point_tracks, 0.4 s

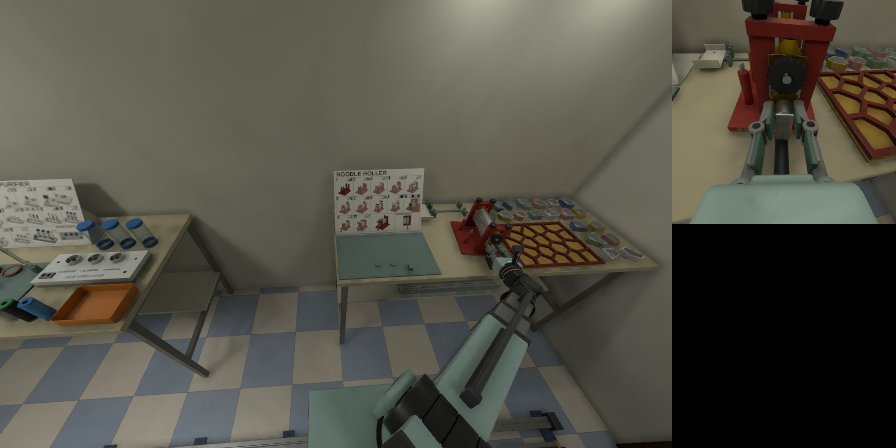R 651 104 928, 14 -50 85, 99 1 -16, 23. Base. Camera 791, 0 -72 -69
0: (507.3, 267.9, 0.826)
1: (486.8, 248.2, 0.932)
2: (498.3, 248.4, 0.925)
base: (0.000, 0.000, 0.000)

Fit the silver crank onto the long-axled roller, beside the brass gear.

0: (508.0, 268.8, 0.821)
1: (489.1, 248.9, 0.926)
2: (497.1, 249.0, 0.921)
